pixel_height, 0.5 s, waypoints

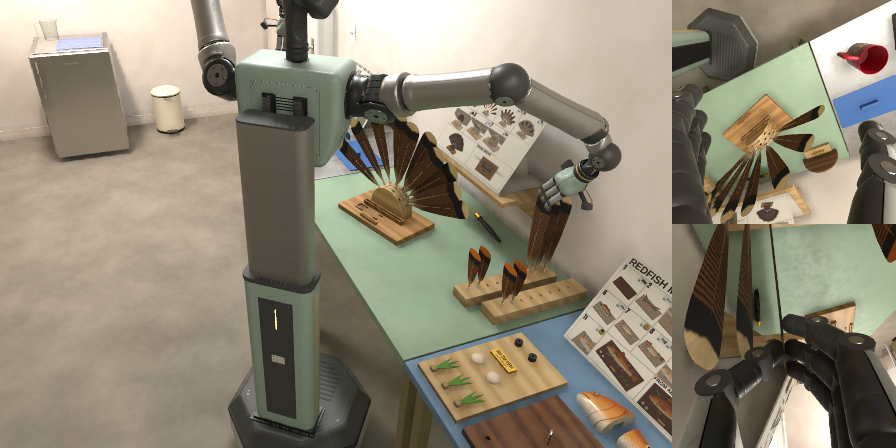R 639 792 1365, -26 84 48, -92 -6 -40, 0, tips 0 -8 145, 23 8 146, 0 7 147, -23 7 147. L -160 557 1944, 0 100 0, 15 0 99, 126, tips 0 76 145, 23 -74 147, 0 -74 147, -23 -74 147. Base. Camera 1120, 1 54 84, 100 -1 0

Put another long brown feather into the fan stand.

R543190361499498504500t500509496i500496498m500496498r500496499 L288058563 B500500500
